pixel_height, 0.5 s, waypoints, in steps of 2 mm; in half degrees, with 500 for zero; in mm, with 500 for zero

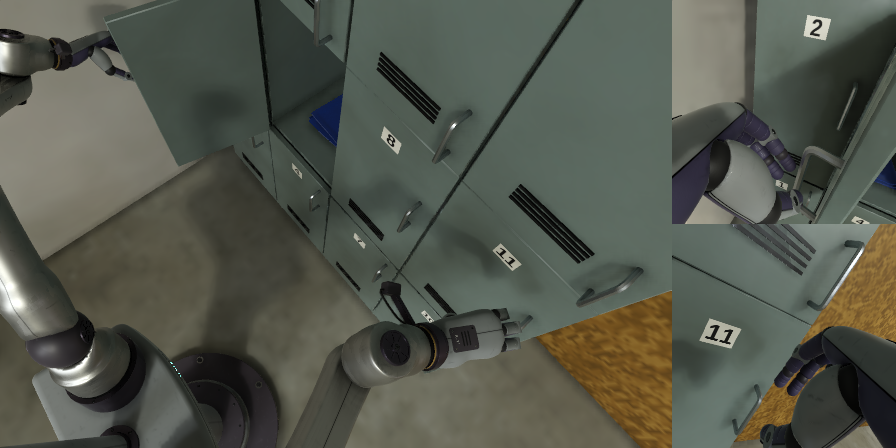R 283 773 137, 38 91 17, 91 -40 10, 42, tips 17 22 137, 25 81 138, 6 81 138, -15 82 134. L -410 912 749, 67 73 -11, -18 2 -98, 20, tips 16 -33 136, 24 -70 138, 6 -71 138, -14 -71 133. Camera 1931, 6 92 38, 100 -6 0

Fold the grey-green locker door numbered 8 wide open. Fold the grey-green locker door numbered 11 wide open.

R489324579485471490501t500499500i500499500m500499500r500500500 L122111491504480498522t500511500i501489500m500490500r499490500
